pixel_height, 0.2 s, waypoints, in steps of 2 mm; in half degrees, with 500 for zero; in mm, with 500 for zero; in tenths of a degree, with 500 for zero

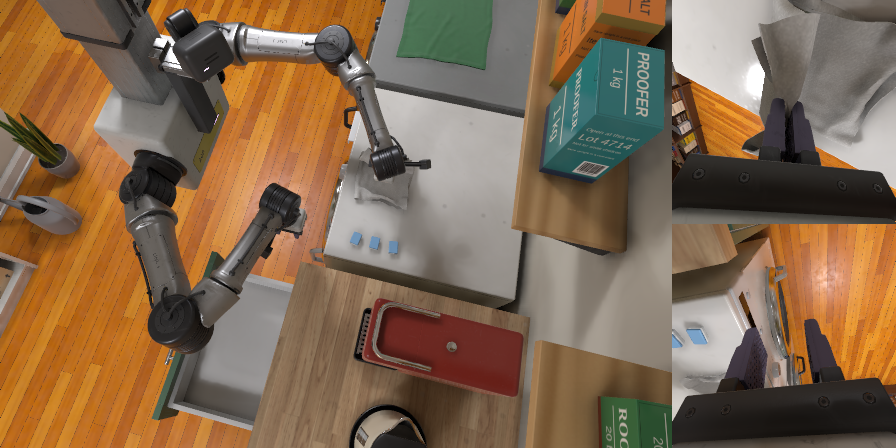R -128 1063 365, 0 100 -1, -97 0 24, 40. L 140 1088 565, 9 89 44, -19 45 -87, 4. Base. Camera 2036, 0 94 33, 100 0 0

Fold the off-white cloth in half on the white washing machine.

R288228486500500500500 L383177463510501497501 B500500500
